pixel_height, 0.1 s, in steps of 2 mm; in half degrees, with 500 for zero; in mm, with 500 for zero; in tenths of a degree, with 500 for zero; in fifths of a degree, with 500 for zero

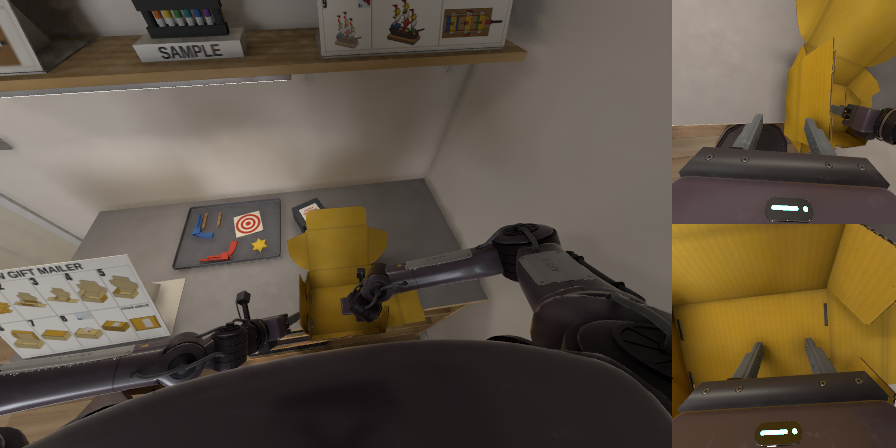R 69 770 215, -2 96 26, 100 0 9, 60. L -140 674 150, 34 83 44, 91 -41 7, 60. Base. Head -9 54. Camera 1587, 0 81 58, 100 0 0

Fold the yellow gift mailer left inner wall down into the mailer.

R356304406500500500500 L290313457495502502501 B500500500
